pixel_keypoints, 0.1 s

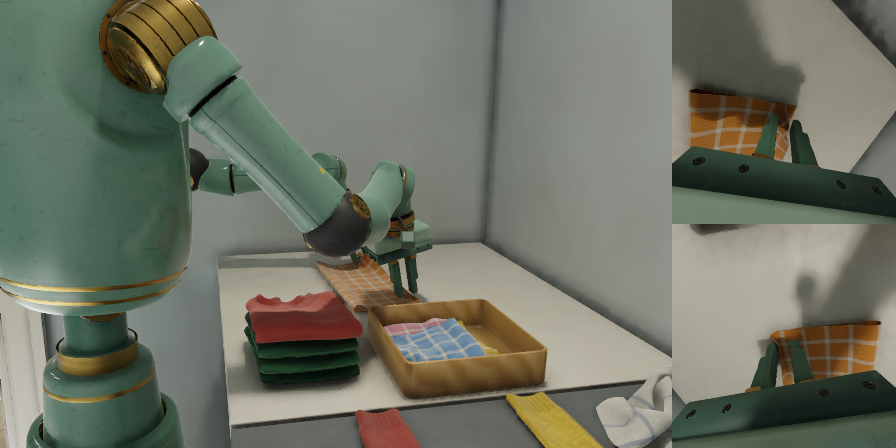R 133 122 1159, 17 92 34, -92 27 -29, 19. L 54 68 1370, 37 86 35, 86 -46 22, 19. Base. Camera 1222, 1 -97 -24

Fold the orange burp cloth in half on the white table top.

R562506502579588502561597502 L505473501532536501518548501
